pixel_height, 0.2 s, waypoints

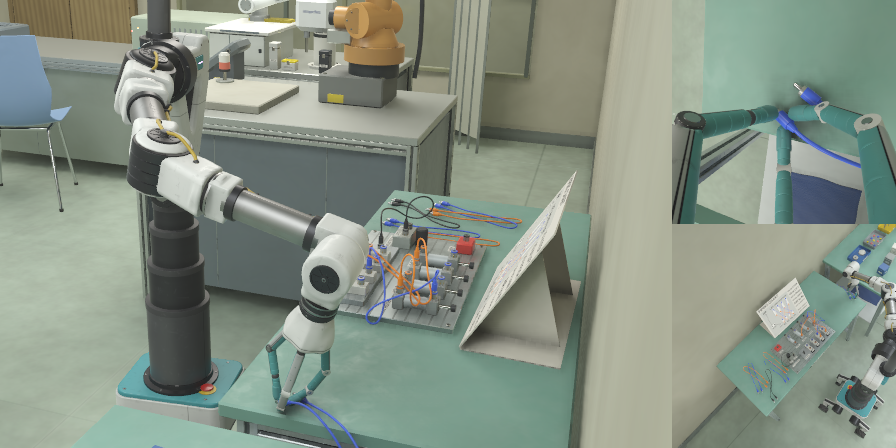R -67 772 1189, -26 94 22, 71 34 -62, 12, tips 0 -13 199, 10 6 200, -11 6 200. Base. Camera 787, 1 36 93, 100 -3 0

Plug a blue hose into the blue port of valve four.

R283393025500500500488t500505499i495497498m504497498 B500500500
